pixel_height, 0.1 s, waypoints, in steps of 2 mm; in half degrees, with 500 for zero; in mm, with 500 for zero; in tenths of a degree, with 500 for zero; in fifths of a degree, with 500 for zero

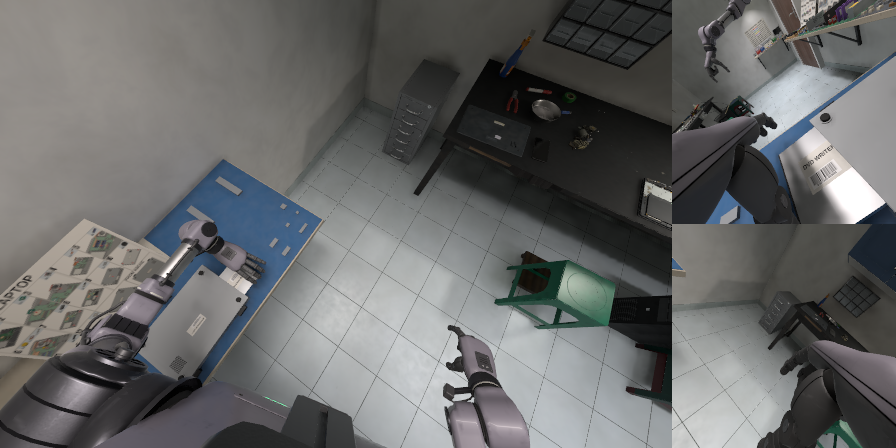R 336 732 -95, 0 100 0, 32 0 95, 56, tips 15 -2 124, 25 95 126, 5 44 74, -11 40 66, -27 38 60. L -360 857 156, 1 100 -3, -84 3 54, 96, tips 15 37 107, 29 -132 104, 5 -133 105, -19 -133 102, -45 -126 81. Base. Head 19 69. Camera 1710, 0 93 36, 100 0 0

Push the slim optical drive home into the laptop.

R451346489500500500500t500501501i500500500m500500500r500500500l500500500 L245261428501499499499t500500500i500501500m500500500r500500500l500500500 B500500500 E500498
